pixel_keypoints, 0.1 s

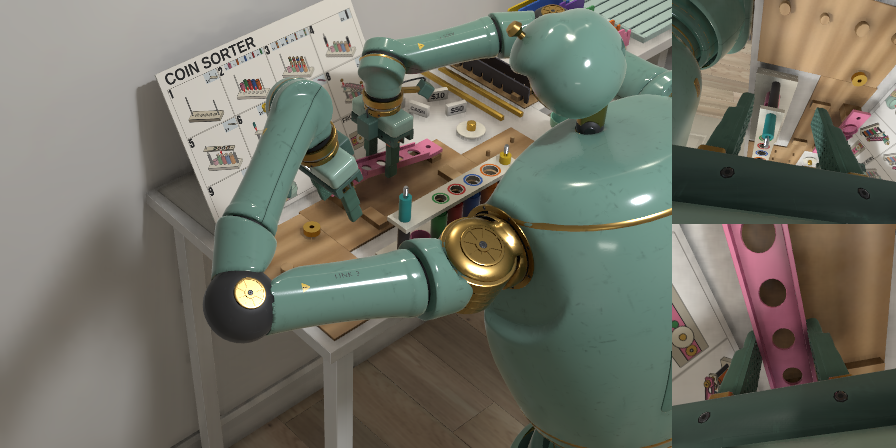R 81 -108 1993, 1 77 64, 65 49 -59, 41. L 5 -33 1639, 26 58 77, -65 -49 58, 55. Base. Camera 1241, 0 -76 -64

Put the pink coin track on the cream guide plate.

R545324500535398499553418502 L480388500 B500500500
